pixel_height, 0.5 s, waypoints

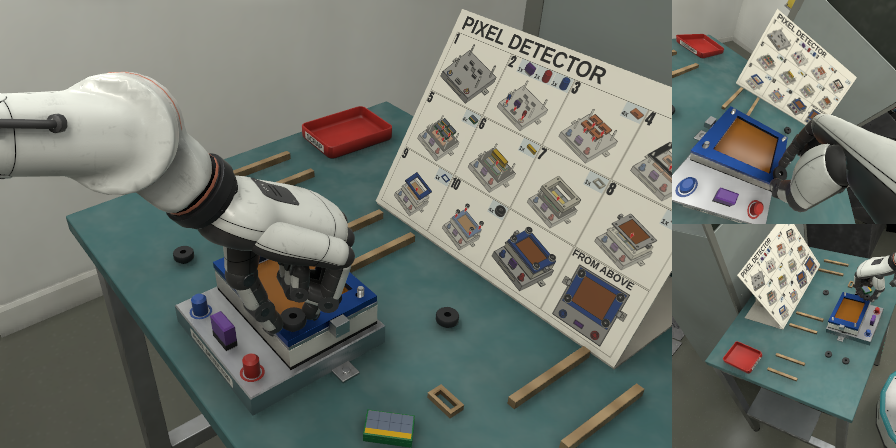R -55 515 550, 0 100 -1, 90 0 44, 9, tips 22 46 177, 22 89 177, 9 64 89, -14 61 79, -31 59 72. Base. Camera 611, -1 59 81, 100 2 0

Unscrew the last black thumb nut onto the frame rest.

R291311097501449501491t499509497i501491498m500499500r500500500l501500500 B500500500
